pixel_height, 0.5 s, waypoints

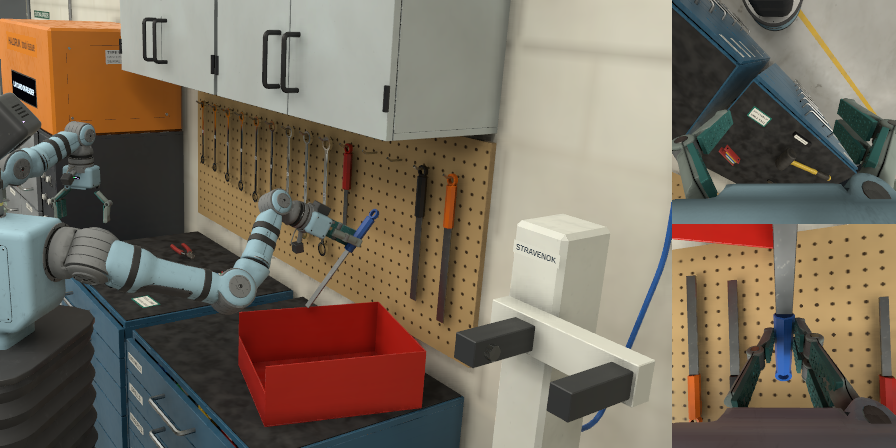R 63 543 1801, 79 45 42, -45 -4 89, 23. L -648 576 1980, 0 100 0, -98 0 19, 120. Camera 857, 1 27 96, 100 -5 0

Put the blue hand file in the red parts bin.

R351300184470511560477 L083219280
